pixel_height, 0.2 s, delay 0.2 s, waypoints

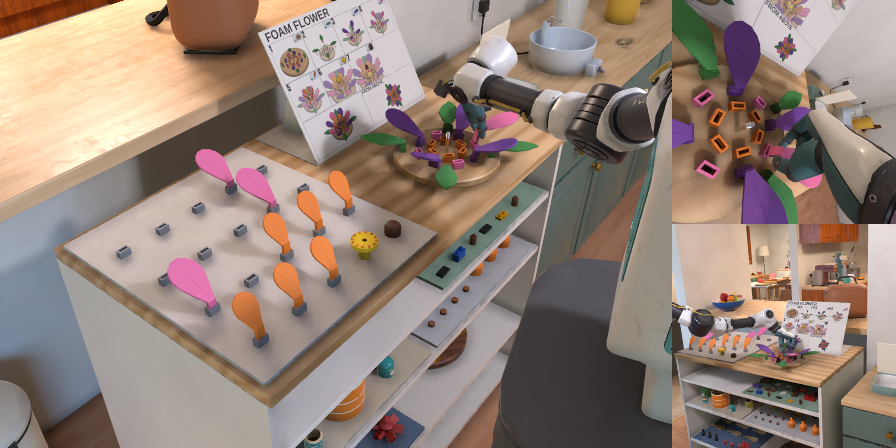R 293 707 1298, 27 96 1, -26 6 96, 4, tips 16 33 124, 16 60 125, 7 45 63, -10 43 56, -22 42 51. Base. Camera 774, -1 59 81, 100 2 0

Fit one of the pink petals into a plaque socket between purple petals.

R478130062502500498496t500506499i501493498m500500500r500500500l500500500 B500500500
